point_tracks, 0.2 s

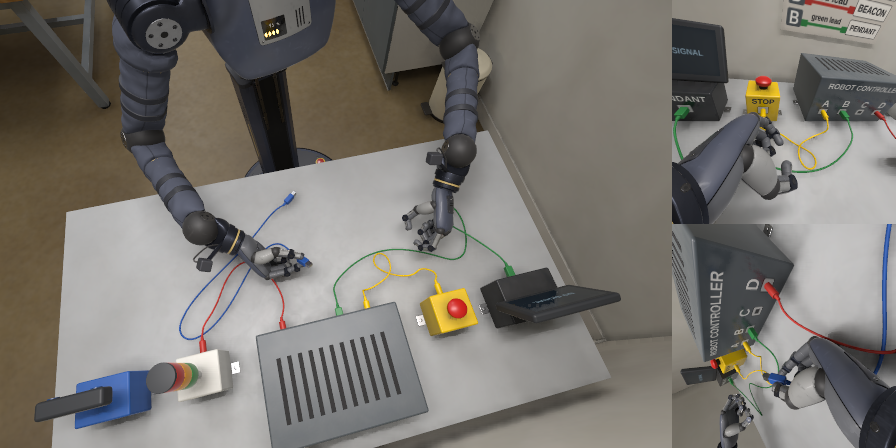R -84 83 770, 99 -10 2, 7 82 57, 2, tips 17 34 124, 16 58 126, 6 44 67, -10 41 59, -22 41 53. L 174 31 804, -65 53 54, -40 -85 34, 14, tips 17 -27 106, 17 -68 108, 6 -44 74, -10 -40 66, -21 -40 59. Base. Camera 826, 2 -38 -92
0: (245.3, 265.0, 0.768)
1: (297.4, 256.0, 0.764)
2: (298.7, 263.2, 0.776)
3: (0.017, 0.034, 0.124)
4: (0.016, 0.058, 0.126)
5: (0.006, 0.044, 0.067)
6: (-0.010, 0.041, 0.059)
7: (-0.022, 0.041, 0.053)
10: (451.0, 208.3, 0.739)
11: (405.1, 229.9, 0.810)
12: (411.9, 242.4, 0.798)
13: (0.017, -0.027, 0.106)
14: (0.017, -0.068, 0.108)
15: (0.006, -0.044, 0.074)
16: (-0.010, -0.040, 0.066)
17: (-0.021, -0.040, 0.059)
base: (0.000, 0.000, 0.000)

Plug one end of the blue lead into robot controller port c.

0: (246.8, 266.4, 0.774)
1: (298.5, 263.8, 0.761)
2: (299.5, 269.8, 0.775)
3: (0.018, 0.040, 0.122)
4: (0.017, 0.052, 0.124)
5: (0.006, 0.044, 0.066)
6: (-0.010, 0.041, 0.060)
7: (-0.021, 0.040, 0.054)
10: (451.0, 208.3, 0.739)
11: (405.1, 229.9, 0.810)
12: (411.8, 242.3, 0.798)
15: (0.006, -0.043, 0.074)
16: (-0.010, -0.040, 0.067)
